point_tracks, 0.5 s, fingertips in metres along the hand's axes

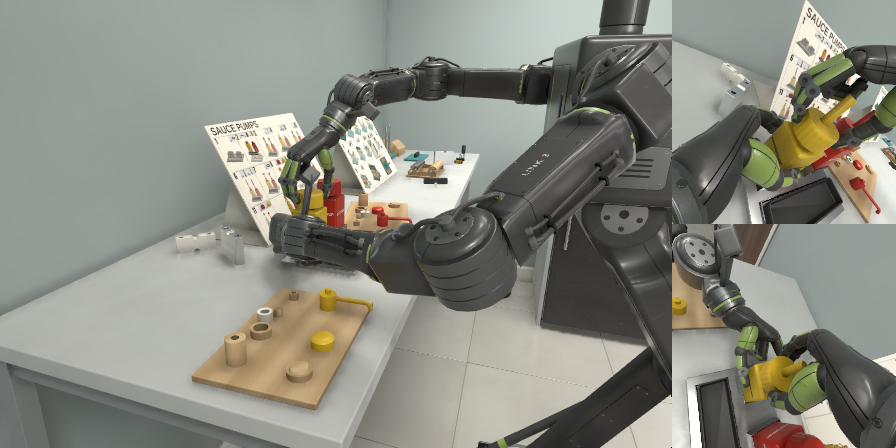R -53 -58 930, -1 95 31, -90 13 -43, 47, tips 15 16 124, 24 78 125, 6 78 125, -10 43 56, -22 41 51. L -57 6 942, 42 5 90, 90 10 -43, 51, tips 15 -14 124, 24 -80 125, 7 -80 126, -10 -43 56, -22 -42 51. Base. Camera 372, 0 -95 -31
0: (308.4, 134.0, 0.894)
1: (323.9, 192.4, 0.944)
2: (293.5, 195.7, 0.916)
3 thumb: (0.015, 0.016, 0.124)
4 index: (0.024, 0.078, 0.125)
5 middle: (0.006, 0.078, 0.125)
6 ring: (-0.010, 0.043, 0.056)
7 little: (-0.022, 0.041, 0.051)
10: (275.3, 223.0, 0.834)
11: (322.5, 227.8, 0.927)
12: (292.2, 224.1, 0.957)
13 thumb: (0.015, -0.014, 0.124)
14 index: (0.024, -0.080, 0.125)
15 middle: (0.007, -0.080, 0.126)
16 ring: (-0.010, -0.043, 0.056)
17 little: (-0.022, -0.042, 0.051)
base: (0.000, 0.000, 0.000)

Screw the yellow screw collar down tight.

0: (308.4, 134.0, 0.893)
1: (322.1, 193.9, 0.932)
2: (296.4, 194.4, 0.927)
3 thumb: (0.018, 0.032, 0.122)
4 index: (0.023, 0.070, 0.124)
5 middle: (0.006, 0.070, 0.124)
6 ring: (-0.010, 0.042, 0.056)
10: (275.3, 223.0, 0.833)
11: (319.2, 227.5, 0.930)
12: (295.4, 224.6, 0.954)
13 thumb: (0.017, -0.034, 0.121)
14 index: (0.022, -0.070, 0.124)
15 middle: (0.006, -0.068, 0.123)
16 ring: (-0.011, -0.042, 0.056)
17 little: (-0.021, -0.042, 0.050)
